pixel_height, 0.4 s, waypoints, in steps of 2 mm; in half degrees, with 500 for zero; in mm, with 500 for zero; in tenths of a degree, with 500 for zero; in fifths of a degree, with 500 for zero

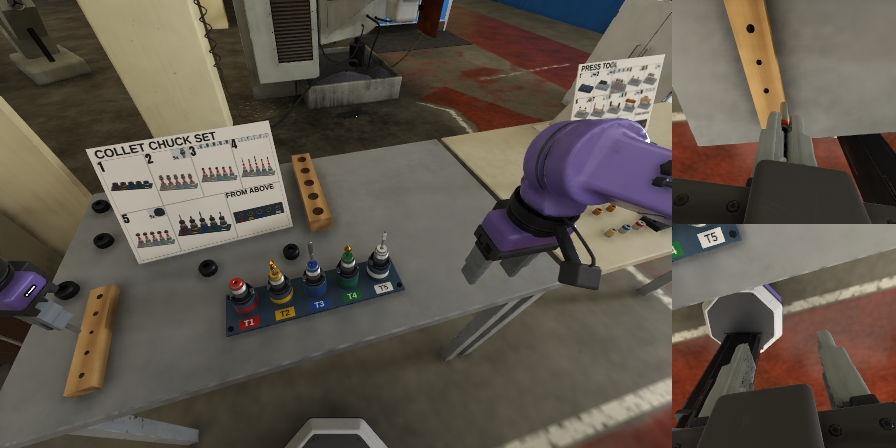R 247 369 228, 0 100 1, 98 0 19, 59. L -483 455 180, -1 100 0, 100 1 -2, 7. Base. Head 0 49. Camera 1473, 0 75 66, 100 0 0

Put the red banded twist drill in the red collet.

R490268552500500500500 L146271529500500500493 B500500500
